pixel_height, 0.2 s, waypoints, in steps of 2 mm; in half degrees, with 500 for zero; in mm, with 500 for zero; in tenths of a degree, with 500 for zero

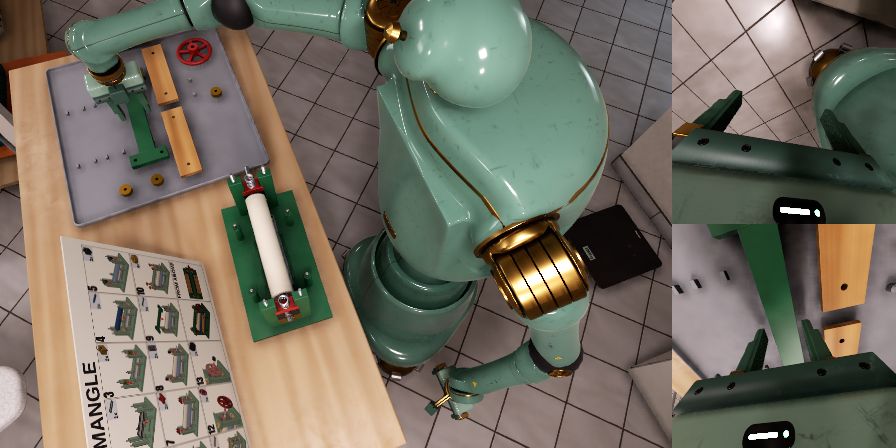R -467 869 688, 1 100 0, 93 -1 37, 48. L 311 1342 102, -1 100 -1, -35 1 94, 110. Base. Camera 1765, 1 91 42, 100 -1 0

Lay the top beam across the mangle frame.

R136113442500500500500 L445392212 B500500500
